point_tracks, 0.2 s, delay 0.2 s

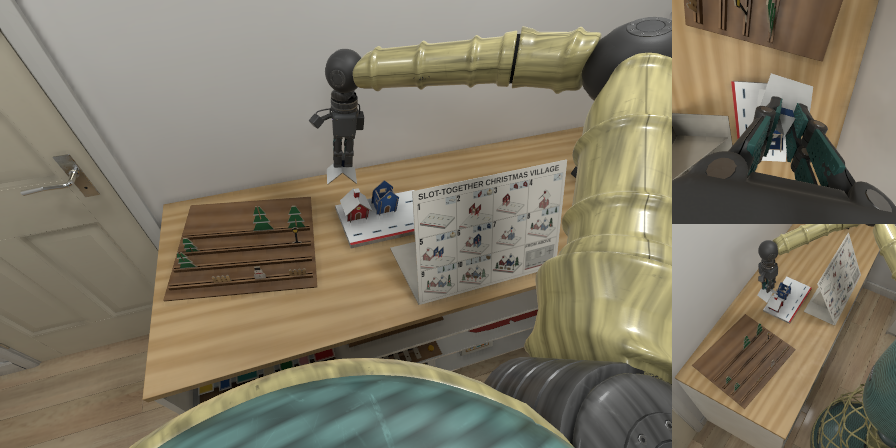R 19 -181 854, 0 66 75, -4 -75 66, 18. Base. Head -24 49. Camera 742, 0 -66 -75
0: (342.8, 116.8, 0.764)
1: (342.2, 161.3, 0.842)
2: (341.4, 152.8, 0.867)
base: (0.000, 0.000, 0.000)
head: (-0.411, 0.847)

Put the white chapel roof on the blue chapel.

0: (380.6, 121.7, 0.785)
1: (377.3, 163.5, 0.866)
2: (375.0, 157.4, 0.885)
